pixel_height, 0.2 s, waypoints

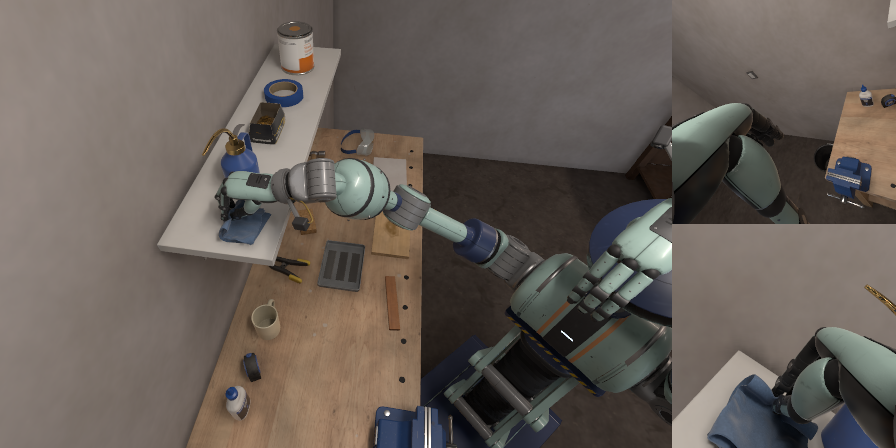R -218 563 500, -53 84 9, -83 -54 13, 0, tips 13 38 124, 22 50 125, 4 49 126, -12 47 121. L 378 451 280, 0 100 0, 81 0 59, 96, tips 15 12 123, 21 -106 124, 4 -106 125, -13 -107 122. Camera 1144, 0 76 64, 100 0 0

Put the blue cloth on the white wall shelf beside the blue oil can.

R226213583501500502500t505528486i498485493m501495496r499505501 L601277694500500500500
